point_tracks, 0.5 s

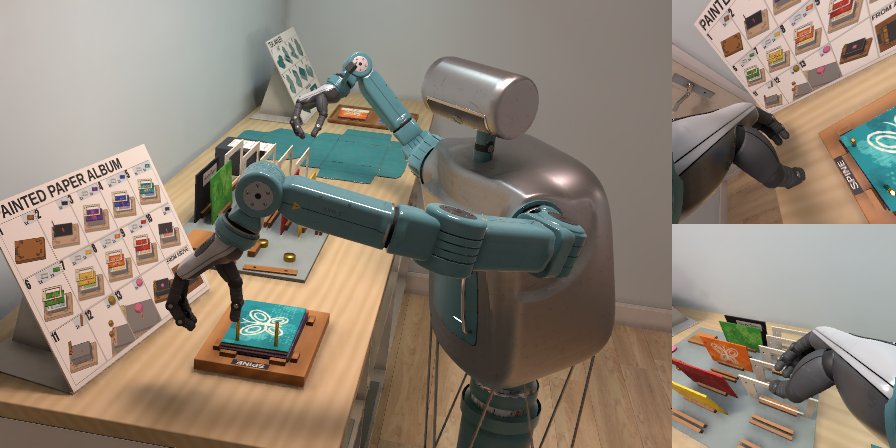R -70 -229 2109, -10 94 -33, -98 -4 18, 15, tips 15 32 124, 21 62 125, 4 62 125. L -185 138 1271, 12 93 36, 99 -11 -3, 50, tips 15 -14 124, 21 -79 125, 4 -79 125. Base. Camera 717, 9 -93 -35
0: (312.1, 88.2, 2.149)
1: (313.8, 131.1, 2.106)
2: (300.0, 130.8, 2.112)
3: (0.015, 0.032, 0.124)
4: (0.021, 0.062, 0.125)
5: (0.004, 0.062, 0.125)
10: (197.3, 241.5, 1.228)
11: (234.5, 312.5, 1.270)
12: (188.3, 317.7, 1.272)
13: (0.015, -0.014, 0.124)
14: (0.021, -0.079, 0.125)
15: (0.004, -0.079, 0.125)
base: (0.000, 0.000, 0.000)

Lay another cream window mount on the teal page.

0: (316.7, 101.3, 2.209)
1: (314.5, 143.6, 2.168)
2: (302.2, 142.0, 2.173)
4: (0.020, 0.061, 0.125)
5: (0.004, 0.060, 0.125)
10: (197.1, 242.5, 1.229)
11: (234.4, 313.4, 1.270)
12: (188.2, 318.7, 1.272)
